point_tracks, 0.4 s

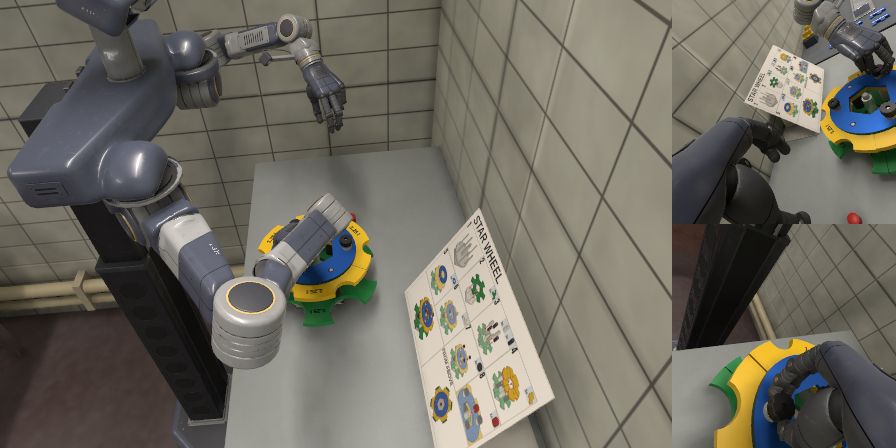R -93 94 1081, 6 72 69, -71 -46 54, 16, tips 2 30 122, 26 57 125, 10 64 125, -10 41 57, -22 41 52. L -22 -251 1217, 18 82 54, -48 -41 78, 63, tips 15 -8 124, 24 -86 125, 6 -85 125, -10 -40 66, -22 -39 59. Base. Camera 974, -7 -72 -69
0: (286.0, 226.5, 0.999)
1: (298.3, 269.8, 1.072)
2: (287.6, 261.6, 1.091)
3: (0.002, 0.030, 0.122)
4: (0.026, 0.057, 0.125)
5: (0.010, 0.064, 0.125)
6: (-0.010, 0.041, 0.057)
7: (-0.022, 0.041, 0.052)
10: (316.3, 73.8, 1.152)
11: (318.4, 117.5, 1.250)
12: (333.9, 125.8, 1.185)
13: (0.015, -0.008, 0.124)
14: (0.024, -0.086, 0.125)
15: (0.006, -0.085, 0.125)
16: (-0.010, -0.040, 0.066)
17: (-0.022, -0.039, 0.059)
base: (0.000, 0.000, 0.000)

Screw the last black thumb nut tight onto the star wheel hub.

0: (286.4, 226.1, 0.999)
1: (296.2, 267.7, 1.076)
2: (290.7, 262.5, 1.088)
3: (0.028, 0.069, 0.104)
4: (0.021, 0.041, 0.117)
5: (0.005, 0.041, 0.114)
6: (-0.011, 0.042, 0.056)
7: (-0.021, 0.041, 0.051)
10: (316.5, 73.8, 1.153)
11: (318.6, 117.6, 1.250)
12: (333.9, 125.8, 1.186)
15: (0.007, -0.085, 0.125)
16: (-0.010, -0.040, 0.065)
17: (-0.021, -0.039, 0.059)
